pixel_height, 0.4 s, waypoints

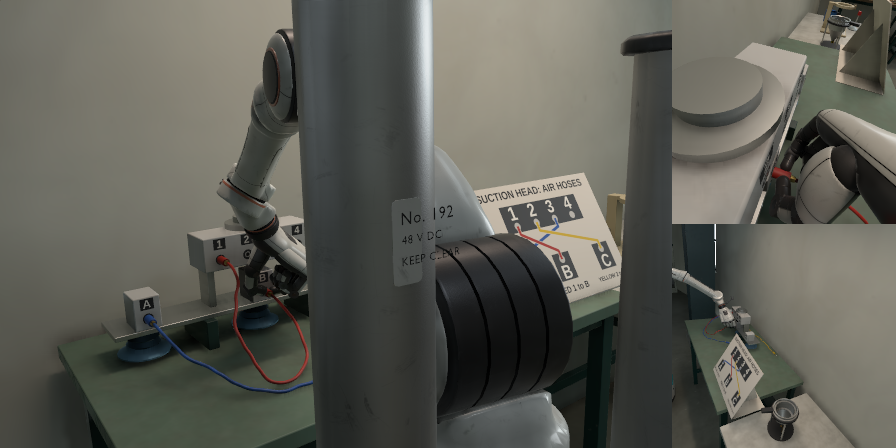R -162 406 1182, -38 90 23, 82 21 53, 0, tips 24 51 154, 26 79 157, 9 65 89, -14 61 80, -31 59 72. Base. Camera 490, -1 21 98, 100 4 0

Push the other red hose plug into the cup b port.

R264293086501499500500t504524487i504476484m500500500r500500500l501500500 B500500500
